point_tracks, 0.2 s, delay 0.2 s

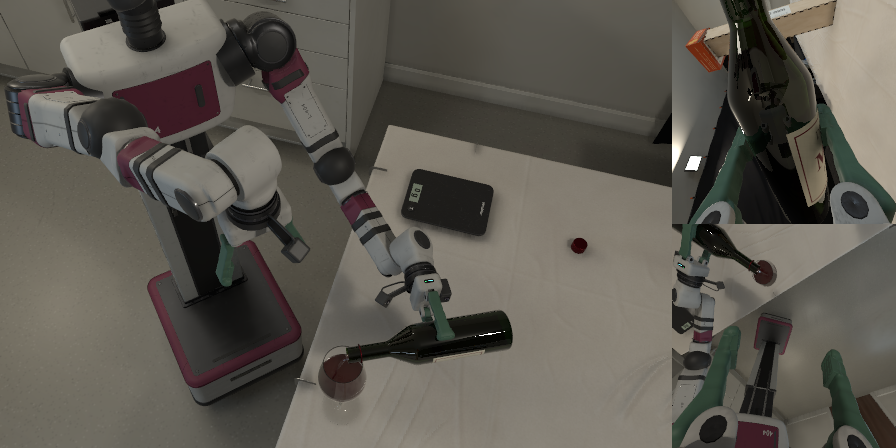R -105 48 888, -1 57 82, -88 38 -28, 100. L 190 216 1140, 18 81 -56, -3 58 82, 74. Camera 1317, 1 -57 -82
0: (252.4, 206.9, 0.790)
1: (298.8, 240.6, 0.905)
2: (221.4, 274.3, 0.871)
10: (422.5, 284.5, 1.207)
11: (435.1, 351.9, 1.178)
12: (443.8, 330.2, 1.102)

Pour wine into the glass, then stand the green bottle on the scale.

0: (252.5, 206.9, 0.790)
1: (298.9, 240.7, 0.905)
2: (221.4, 274.3, 0.871)
10: (422.1, 283.6, 1.206)
11: (435.4, 349.5, 1.171)
12: (442.6, 330.9, 1.106)
